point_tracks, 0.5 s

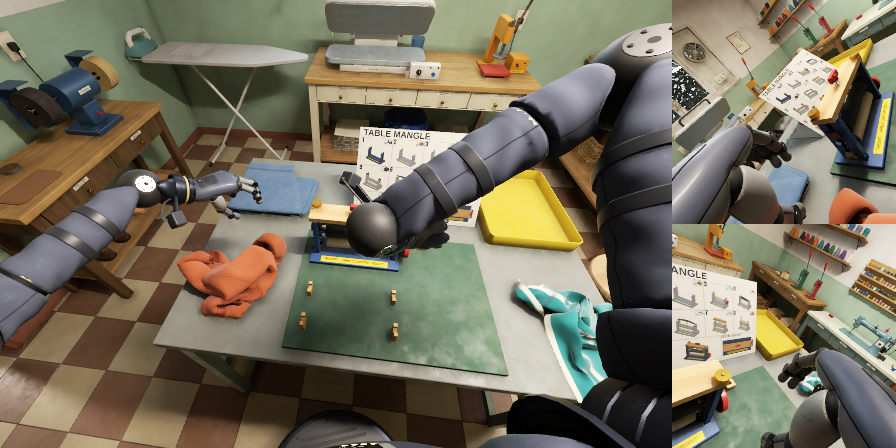R 157 26 548, 12 40 91, 88 -47 9, 60, tips 15 10 124, 24 84 125, 6 84 125, -10 40 66, -22 39 59. L -227 -44 675, 29 43 86, -74 67 -9, 49, tips 15 -15 125, 24 -79 126, 6 -79 125, -10 -40 66, -21 -39 59. Base. Camera 708, 0 -66 -76
0: (421.9, 209.2, 0.439)
1: (395.1, 244.8, 0.544)
2: (428.4, 226.5, 0.551)
3: (0.015, 0.010, 0.124)
4: (0.024, 0.084, 0.125)
5: (0.006, 0.084, 0.125)
6: (-0.010, 0.040, 0.066)
7: (-0.022, 0.039, 0.059)
10: (213.0, 178.5, 0.573)
11: (234.6, 214.9, 0.672)
12: (255.7, 196.6, 0.679)
13: (0.015, -0.015, 0.125)
14: (0.024, -0.079, 0.126)
15: (0.006, -0.079, 0.125)
16: (-0.010, -0.040, 0.066)
17: (-0.021, -0.039, 0.059)
base: (0.000, 0.000, 0.000)

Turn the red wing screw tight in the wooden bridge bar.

done
